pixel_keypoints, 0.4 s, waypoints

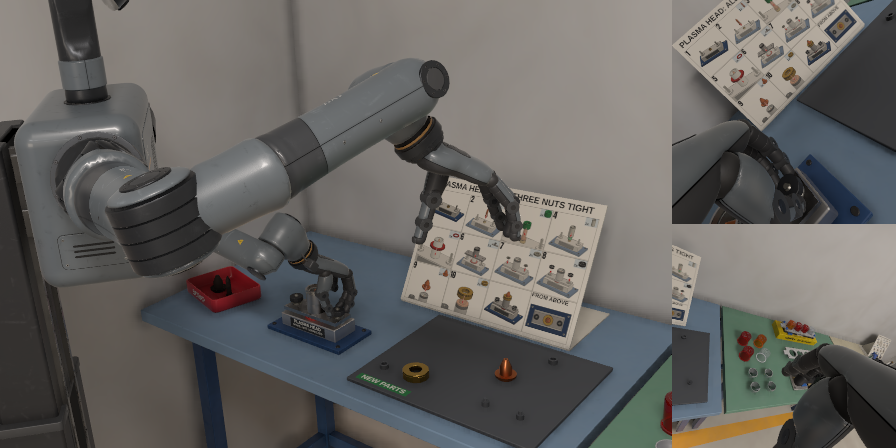R 170 8 1114, 7 93 36, 98 -12 13, 96, tips 17 -13 122, 29 106 123, 6 107 125, -18 107 121. L 1 178 1754, 7 93 35, -80 26 -54, 18, tips 22 -29 123, 25 -67 124, 6 -61 123, -13 -42 57. Camera 853, -7 -93 -35

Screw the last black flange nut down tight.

R625378500 L497546500495624505505622494t497468486i498521493m500511495r500500500
